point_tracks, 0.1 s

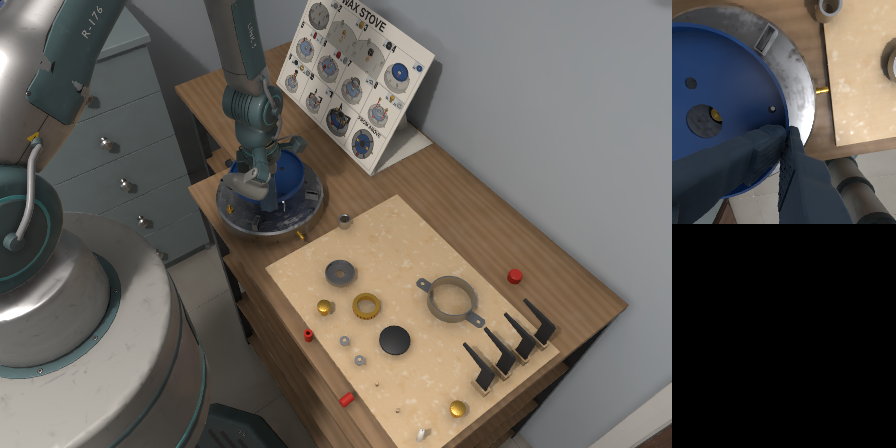R -133 -42 1052, 1 62 78, 13 78 -61, 1. Camera 893, -1 -62 -78
0: (261.1, 158.7, 0.958)
1: (267.8, 198.0, 1.058)
2: (268.3, 205.9, 1.045)

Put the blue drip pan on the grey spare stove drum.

0: (261.3, 159.9, 0.959)
1: (268.0, 198.8, 1.060)
2: (268.5, 206.4, 1.048)
